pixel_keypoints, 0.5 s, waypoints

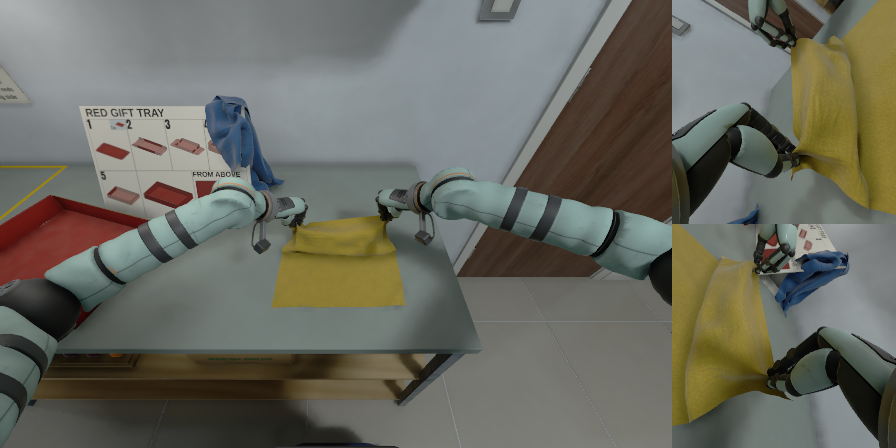R 119 -21 621, 0 42 91, -80 -54 25, 0, tips 14 31 105, 20 39 105, 2 38 106. L -94 -4 628, 1 42 91, -81 53 -24, 0, tips 11 -30 104, 15 -41 105, 3 -35 103. Base. Head 0 36. Camera 1315, 0 -68 -73

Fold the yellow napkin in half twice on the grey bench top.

R551432621546475598540470598t500520492i496489494m502494497 L458444602461487581468479584t503484494i502512495m501502499 B500500500 E501501
